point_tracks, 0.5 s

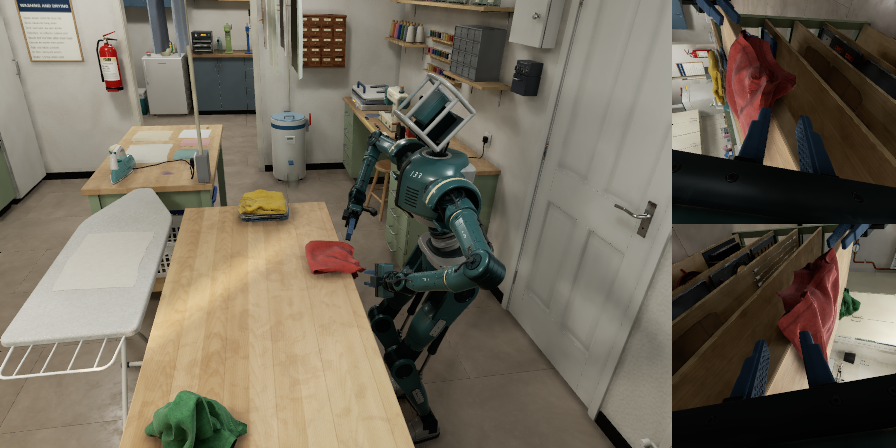R 55 44 1881, -19 77 -60, 17 -58 -80, 32. L 113 188 1607, -50 1 87, 1 100 -1, 28. Base. Camera 1790, 2 -89 -46
0: (353.1, 211.5, 1.953)
1: (347.1, 237.3, 1.902)
2: (349.6, 230.1, 1.860)
10: (387.7, 280.0, 1.502)
11: (367.3, 283.7, 1.606)
12: (367.2, 270.0, 1.607)
base: (0.000, 0.000, 0.000)

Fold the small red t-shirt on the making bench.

0: (354.0, 218.0, 1.927)
1: (346.6, 245.1, 1.881)
2: (351.9, 236.0, 1.826)
10: (382.4, 272.7, 1.532)
11: (362.3, 278.9, 1.635)
12: (362.6, 260.3, 1.636)
